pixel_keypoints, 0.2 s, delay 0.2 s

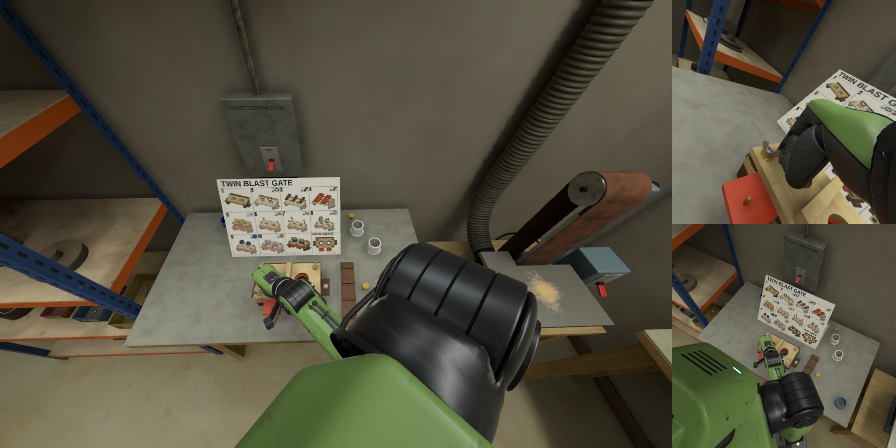R -230 198 719, -30 46 84, -67 -73 16, 0, tips 21 44 80, 17 50 125, 6 43 75, -10 40 66. Base. Head -49 52. Camera 778, 0 -62 -78

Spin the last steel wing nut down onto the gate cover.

R430584490431602491427594491t501501501i500502500m500500500r500500500 B500500500
